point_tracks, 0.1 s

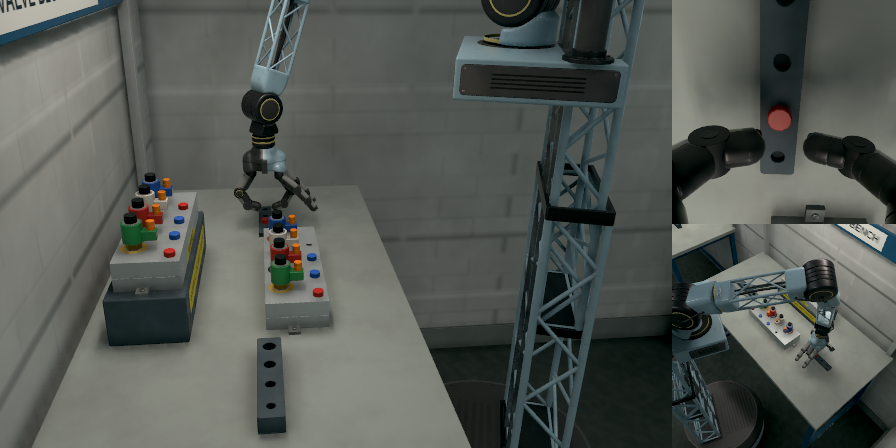R -187 -41 1703, 0 92 39, 99 -4 10, 26, tips 0 -26 158, 30 124 157, 0 24 161, -30 124 157. Base. Camera 684, 1 -92 -39
0: (263.6, 165.3, 1.656)
1: (256.8, 208.3, 1.700)
2: (274.1, 207.6, 1.705)
3: (0.000, -0.026, 0.158)
4: (0.030, 0.124, 0.157)
5: (0.000, 0.024, 0.161)
6: (-0.030, 0.124, 0.157)
base: (0.000, 0.000, 0.000)

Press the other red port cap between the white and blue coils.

0: (263.2, 169.5, 1.662)
1: (256.1, 212.1, 1.707)
2: (273.3, 211.6, 1.712)
3: (0.000, -0.025, 0.158)
